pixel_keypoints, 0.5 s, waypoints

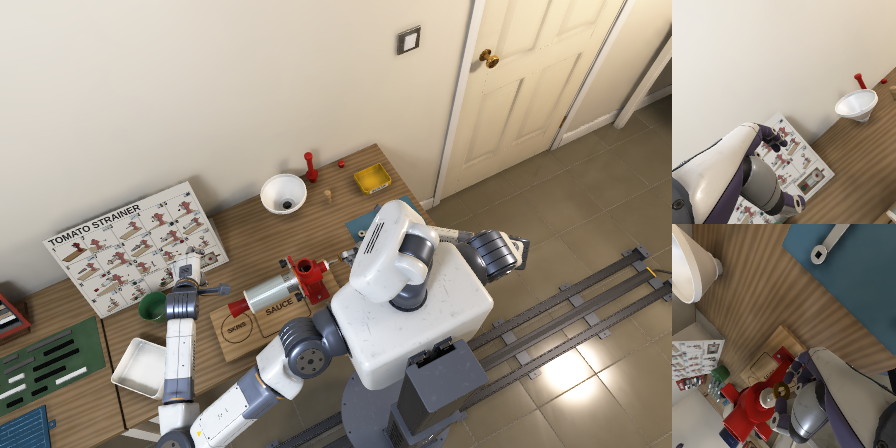R 11 114 1460, -91 36 -19, -7 30 95, 12, tips 17 27 107, 18 64 108, 6 45 64, -10 42 58, -22 41 52. L -385 126 1293, -2 16 99, 25 96 -15, 73, tips 15 -3 125, 24 -91 126, 6 -91 125, -10 -40 66, -22 -39 59. Base. Camera 2270, -7 -50 -86

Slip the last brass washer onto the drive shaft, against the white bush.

R533533499500552502500555495t499502498i501495498m500499500r500500500l501499501 L355560500i500500500m500500500r500500499l501500500 B500500500
